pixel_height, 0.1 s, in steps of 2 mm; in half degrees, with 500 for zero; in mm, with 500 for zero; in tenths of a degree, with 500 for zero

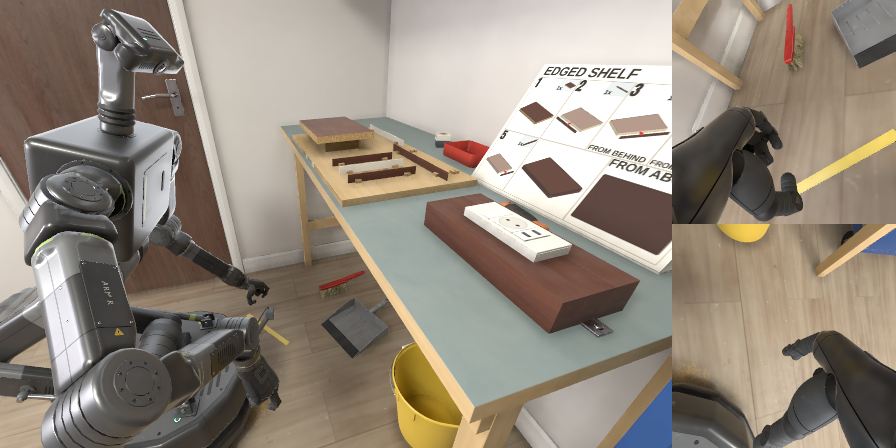R -230 741 466, -46 86 21, 77 51 -37, 96, tips 15 -12 123, 23 102 125, 6 106 125, -10 40 66, -21 39 60. L -380 959 1013, -5 100 -4, -61 -6 -79, 18, tips 17 -24 106, 17 -70 108, 7 -43 74, -10 -41 66, -22 -39 60. Base. Camera 1147, -1 49 87, 100 3 0

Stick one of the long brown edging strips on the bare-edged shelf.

R256392192500500500500t500500499i500504498m500500500r500501500l500500500 L259303082500500500499t500500500m500500500r500500500l500500499 B500500500
